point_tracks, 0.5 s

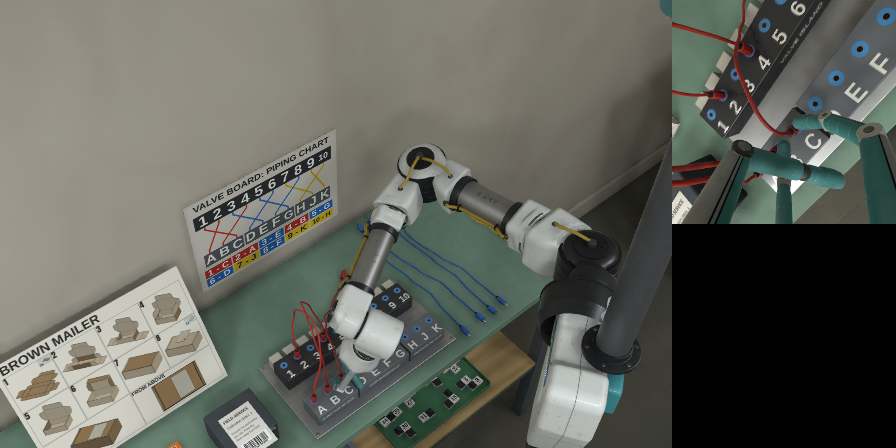R 9 325 1696, -25 41 88, 64 75 -16, 46, tips 0 53 155, 16 9 199, -15 9 200. Base. Camera 1565, -2 -67 -74
0: (354.0, 356.5, 1.590)
1: (329.4, 358.9, 1.701)
2: (348.8, 382.3, 1.690)
3: (0.000, 0.053, 0.155)
4: (0.016, 0.009, 0.199)
5: (-0.015, 0.009, 0.200)
base: (0.000, 0.000, 0.000)

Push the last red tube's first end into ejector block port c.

0: (354.1, 356.7, 1.590)
1: (331.2, 361.2, 1.700)
2: (347.1, 380.4, 1.691)
4: (0.008, 0.005, 0.199)
5: (-0.007, 0.005, 0.200)
